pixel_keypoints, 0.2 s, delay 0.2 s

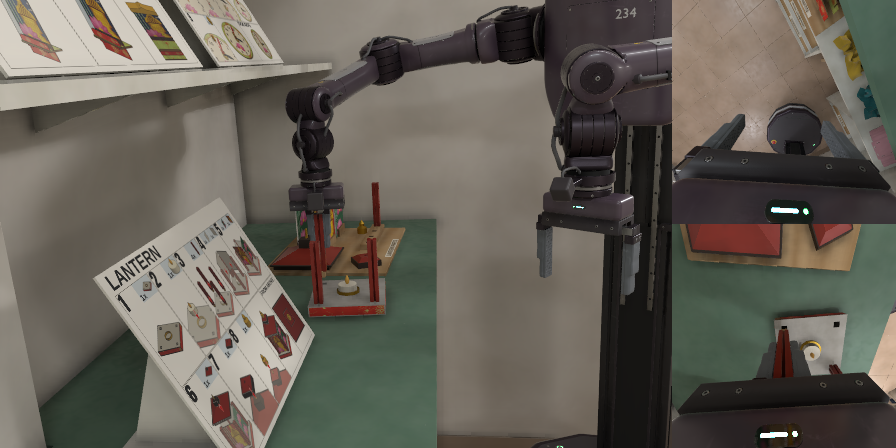R -33 37 1332, 7 97 24, 100 -5 -8, 18. L 356 75 906, 7 97 25, -68 -13 72, 110. Base. Camera 479, -7 -97 -25

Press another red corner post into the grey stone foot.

R479446501479529500488529501 L748454500704564500792590500 B500500500
